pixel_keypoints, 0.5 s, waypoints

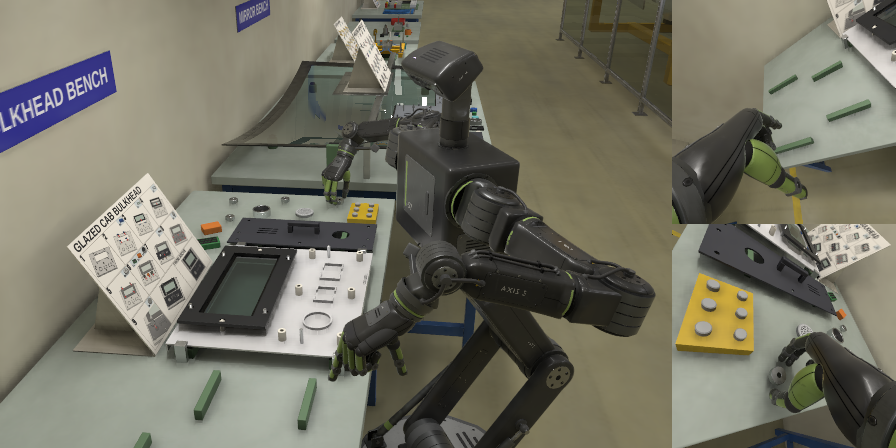R 10 -88 2090, 1 90 43, -62 35 -71, 45, tips 15 17 124, 24 77 125, 6 77 125, -10 40 66, -22 39 60. L 50 239 1007, 1 90 44, 99 -6 10, 69, tips 15 11 123, 15 -103 125, 6 -43 74, -10 -40 66, -22 -39 60. Base. Camera 846, -1 -90 -43

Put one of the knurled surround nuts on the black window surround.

R502411501507458498497465504t500512500i500488500m500488500r500500500l500501500 L531626500555715500504722500t500499500i500498500m500500501r500500501l500500501 B500500500
